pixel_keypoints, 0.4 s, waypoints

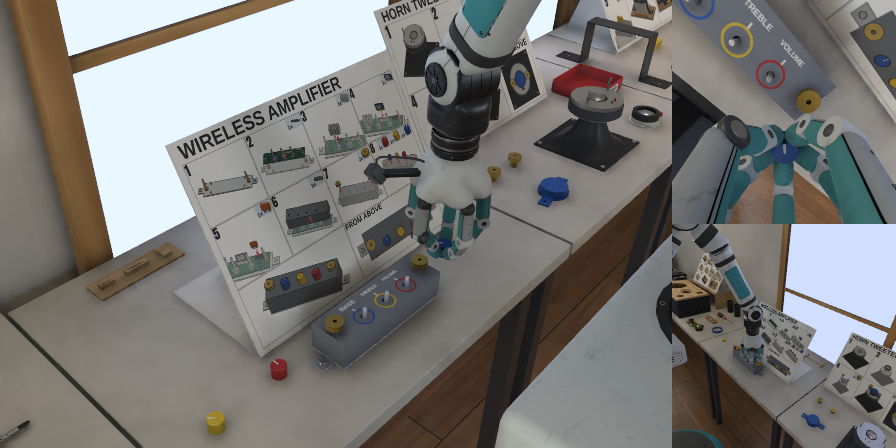R 147 28 994, 0 81 59, 77 -37 51, 14, tips 0 -14 145, 15 -5 145, 9 13 146, -9 12 145, -14 -4 145. Base. Camera 1505, 0 -81 -58

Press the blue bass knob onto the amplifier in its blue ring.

R570445456553562465576558453t500522485i470512476m479473473r522476475l532507475 B500500500
